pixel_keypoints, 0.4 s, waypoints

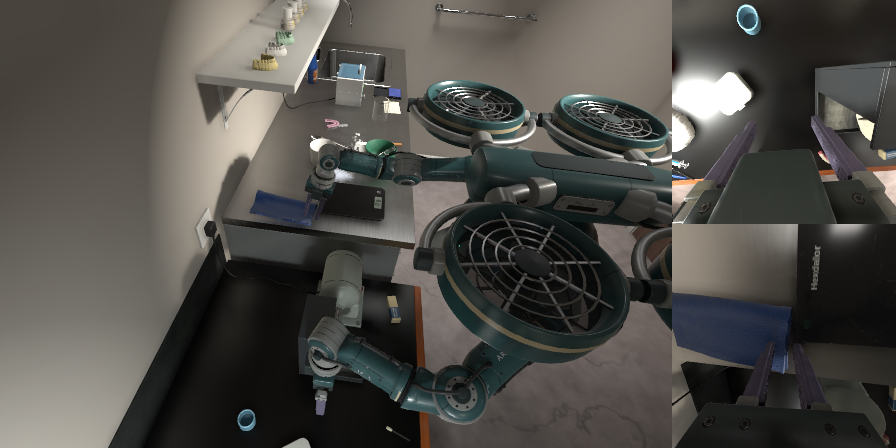R -78 -33 1120, -26 66 70, 94 34 2, 26. L -28 364 771, -6 71 70, 12 -69 71, 80. Camera 1694, 6 -71 -70

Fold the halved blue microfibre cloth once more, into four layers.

R483444504468482504482489504 L489708501
